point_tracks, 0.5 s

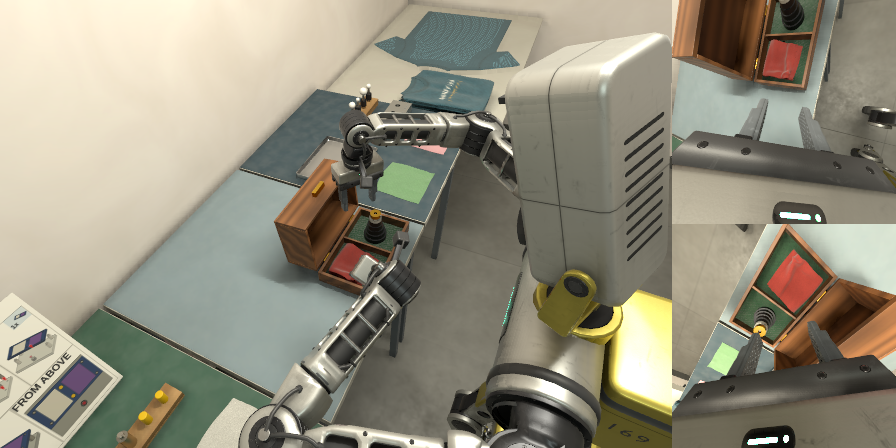R 55 -58 992, 6 67 74, -91 34 -23, 64. L 73 120 861, -12 11 99, 81 58 3, 44. Base. Camera 910, -6 -68 -73
0: (356.3, 161.3, 0.903)
1: (372.6, 193.8, 1.002)
2: (341.9, 205.1, 0.983)
10: (382.7, 280.9, 0.742)
11: (381.6, 287.9, 0.862)
12: (357.1, 270.6, 0.859)
base: (0.000, 0.000, 0.000)

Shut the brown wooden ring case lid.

0: (344.2, 148.2, 0.902)
1: (358.6, 179.1, 1.010)
2: (332.3, 196.4, 0.973)
10: (382.7, 280.9, 0.742)
11: (381.7, 287.9, 0.862)
12: (357.0, 270.5, 0.860)
